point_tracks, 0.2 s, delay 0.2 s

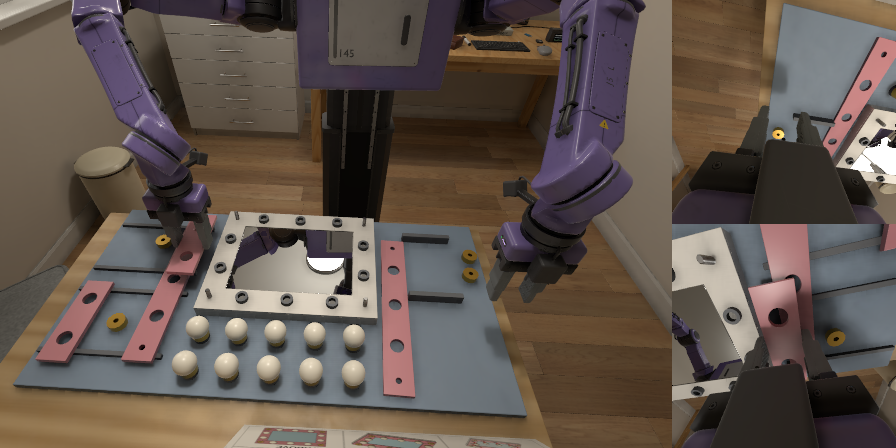R -278 30 689, -3 71 70, -100 -6 2, 47. L 268 102 547, -3 72 70, -100 -5 1, 40. Base. Camera 1398, 3 -72 -70
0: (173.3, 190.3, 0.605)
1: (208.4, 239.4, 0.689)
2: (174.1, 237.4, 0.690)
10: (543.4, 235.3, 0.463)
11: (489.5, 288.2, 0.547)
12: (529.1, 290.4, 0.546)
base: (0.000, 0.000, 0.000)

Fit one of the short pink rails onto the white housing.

0: (207.0, 196.9, 0.600)
1: (236.2, 245.5, 0.683)
2: (206.2, 243.9, 0.684)
10: (543.7, 235.4, 0.463)
11: (489.6, 288.3, 0.547)
12: (529.2, 290.5, 0.546)
